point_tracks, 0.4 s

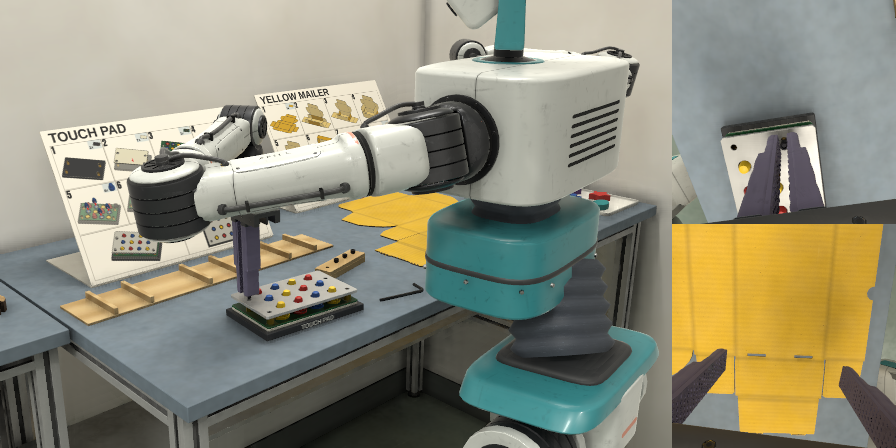R 261 -88 1606, 0 95 30, 61 24 -76, 126. L -141 99 1236, 0 95 30, -61 -24 76, 9. Base. Camera 1354, 0 -95 -30
0: (463.2, 123.6, 1.570)
1: (435.6, 174.1, 1.661)
2: (486.9, 188.0, 1.551)
10: (244.2, 213.1, 1.199)
11: (242.5, 282.1, 1.247)
12: (251.8, 287.5, 1.225)
base: (0.000, 0.000, 0.000)

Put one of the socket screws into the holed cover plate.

10: (244.4, 215.3, 1.201)
11: (243.0, 284.4, 1.247)
12: (251.5, 289.4, 1.227)
